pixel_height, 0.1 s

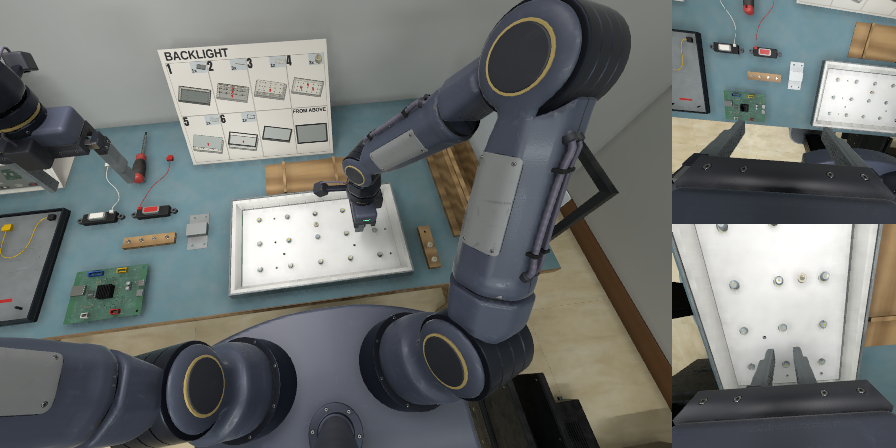R 54 664 361, 0 100 -1, -14 0 99, 26. L -396 402 297, 0 100 0, 99 0 15, 110. Base. Head -8 62. Camera 736, 0 88 47, 100 0 0

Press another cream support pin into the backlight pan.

R376224072500500500500 L088178334500500500500
